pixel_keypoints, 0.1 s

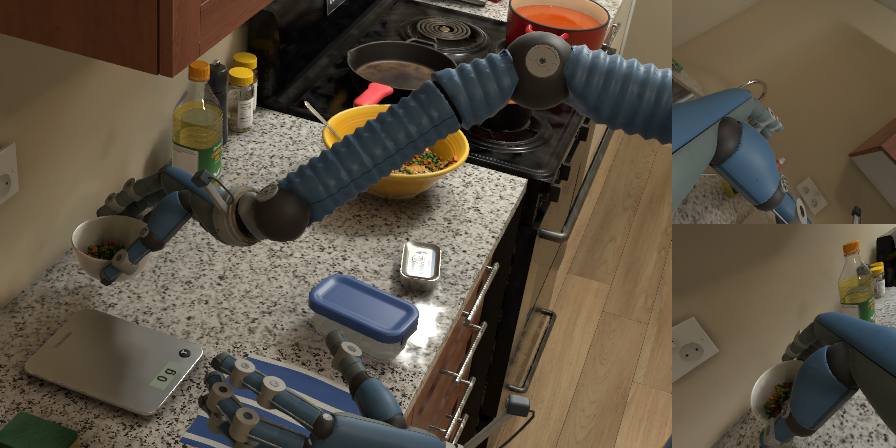R -345 25 1739, -83 51 21, -16 -59 79, 118, tips 26 -1 199, 36 145 200, 7 141 200, -22 140 194. L -61 164 1350, -61 -59 53, 71 -11 69, 154, tips 26 17 196, 37 -167 199, 7 -168 200, -22 -169 194. Camera 1121, 9 -83 -55

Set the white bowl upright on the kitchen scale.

R339490473283597471271524464t501509501i500490501m500500500 L509803500500680500393722500
